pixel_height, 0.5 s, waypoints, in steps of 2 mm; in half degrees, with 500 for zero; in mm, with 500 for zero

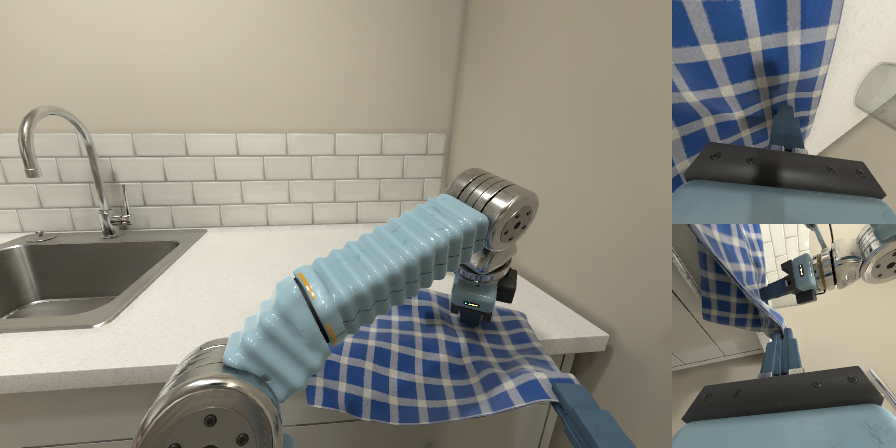R 231 250 220, 12 -9 99, -1 -100 -8, 3. L 212 272 396, 22 88 41, 42 -47 78, 0. Camera 1201, 0 29 96, 100 0 0

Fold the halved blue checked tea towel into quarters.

R559386474499494500497 L459308464500491500500
